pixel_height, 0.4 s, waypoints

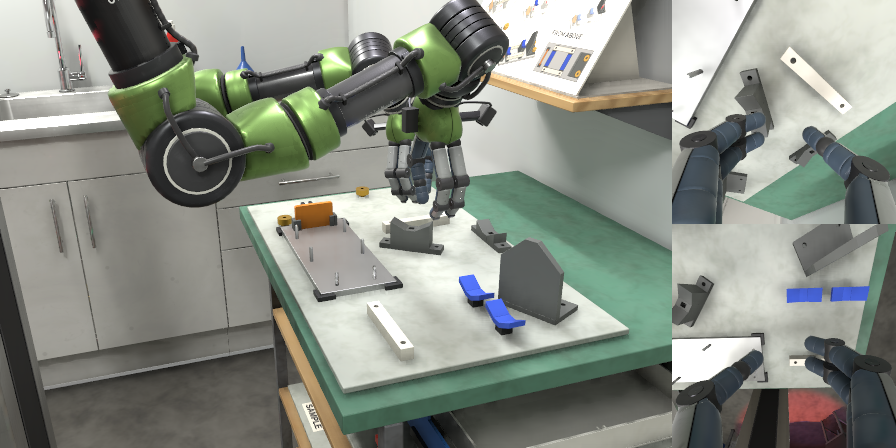R 124 322 880, 0 100 1, 35 1 -94, 42, tips 0 -30 146, 12 29 147, -12 29 147. L 128 382 1104, 15 98 -12, 61 0 79, 38, tips 0 28 146, 12 -27 147, -12 -27 147. Base. Camera 487, -1 37 93, 100 3 0

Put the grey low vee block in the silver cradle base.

R432199165500500500501t500500500i500500500m500500500 L484198095503565493499t500500500i500500500m500500500 B500500500
